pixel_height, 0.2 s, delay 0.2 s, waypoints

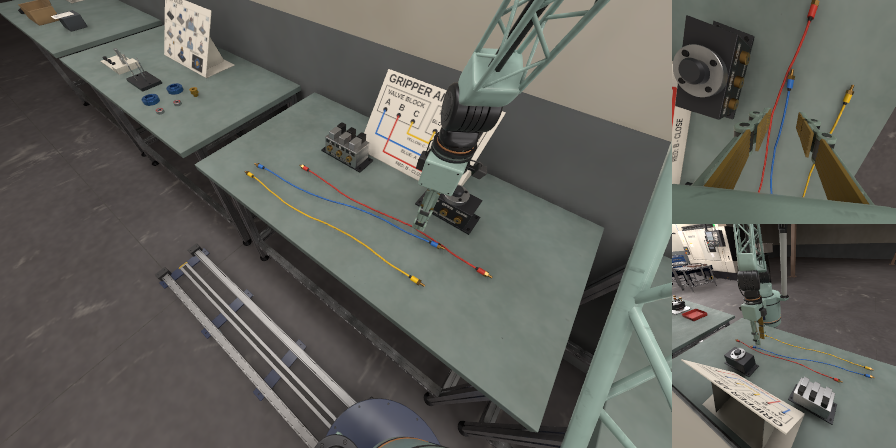R 254 625 470, 0 100 0, -48 0 -88, 50. Base. Camera 731, 0 82 58, 100 0 0

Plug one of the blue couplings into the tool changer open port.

R418225065501511501500 B500500500
